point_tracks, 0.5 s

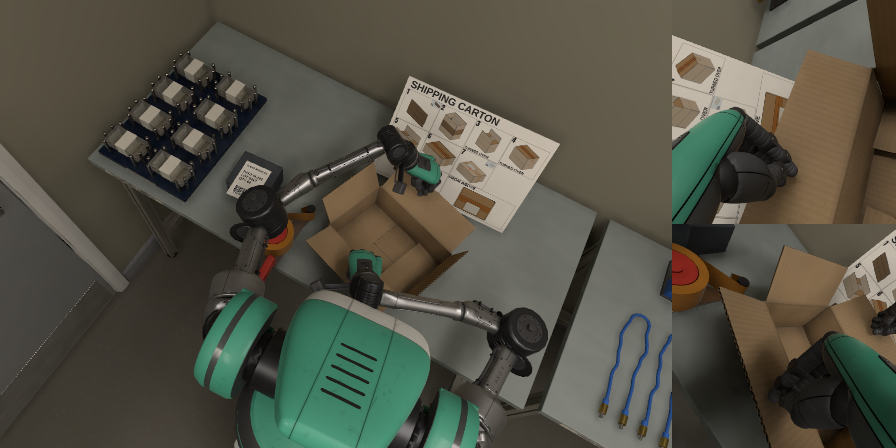R 42 125 1227, -8 41 91, 7 -91 42, 0, tips 14 54 120, 21 48 124, 3 51 125, -12 49 121, -28 85 109. L 215 -84 1323, -8 41 91, -100 -5 -6, 0, tips 12 -59 118, 19 -50 124, 3 -48 124, -11 -45 119, -27 -51 109. Base. Camera 2122, 8 -42 -91
0: (358.2, 257.6, 1.119)
1: (352.0, 279.1, 1.223)
2: (352.5, 271.2, 1.232)
3: (0.014, 0.054, 0.120)
4: (0.021, 0.048, 0.124)
5: (0.003, 0.051, 0.125)
6: (-0.012, 0.049, 0.121)
7: (-0.028, 0.085, 0.109)
10: (429.3, 166.9, 1.214)
11: (414.1, 190.3, 1.323)
12: (421.8, 190.8, 1.324)
13: (0.012, -0.059, 0.118)
14: (0.019, -0.050, 0.124)
15: (0.003, -0.048, 0.124)
16: (-0.011, -0.045, 0.119)
17: (-0.027, -0.051, 0.109)
base: (0.000, 0.000, 0.000)

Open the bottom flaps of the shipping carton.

0: (361.6, 251.0, 1.105)
1: (355.1, 273.5, 1.210)
2: (355.5, 265.4, 1.218)
3: (0.017, 0.063, 0.115)
4: (0.020, 0.039, 0.121)
5: (0.004, 0.045, 0.122)
6: (-0.012, 0.048, 0.120)
10: (427.7, 167.8, 1.201)
11: (412.4, 191.5, 1.309)
12: (420.3, 191.9, 1.310)
13: (0.018, -0.071, 0.111)
14: (0.020, -0.038, 0.119)
15: (0.004, -0.043, 0.121)
16: (-0.012, -0.048, 0.120)
17: (-0.027, -0.052, 0.108)
